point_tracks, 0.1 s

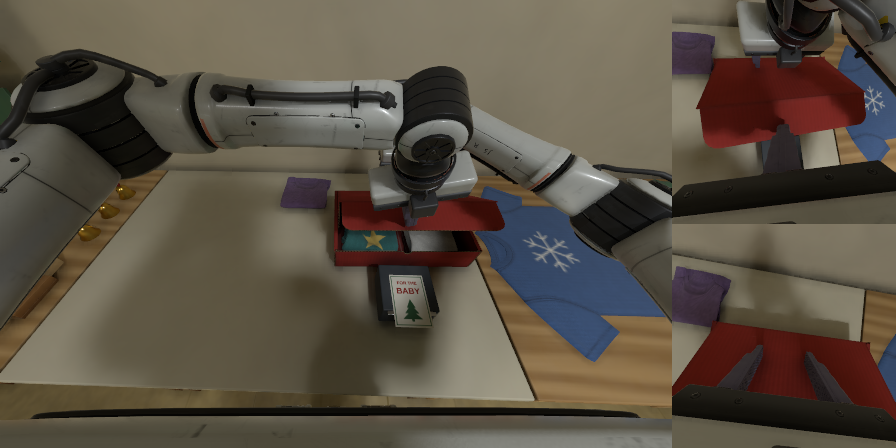R 163 -102 622, 1 38 93, 100 1 -1, 76. L 146 -11 438, 23 33 92, 97 -14 -20, 0. Base. Head 0 50. Camera 550, 0 -64 -77
0: (406.3, 158.5, 0.511)
1: (376.4, 186.3, 0.622)
2: (411.2, 186.5, 0.621)
10: (415.1, 189.1, 0.328)
11: (414.7, 216.8, 0.436)
12: (404.1, 218.3, 0.440)
base: (0.000, 0.000, 0.000)
head: (-0.001, 0.871)

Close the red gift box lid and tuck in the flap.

0: (405.7, 159.5, 0.519)
1: (375.9, 186.7, 0.630)
2: (410.2, 187.1, 0.629)
10: (414.2, 191.6, 0.332)
11: (414.0, 218.5, 0.440)
12: (403.6, 220.0, 0.444)
head: (-0.002, 0.870)
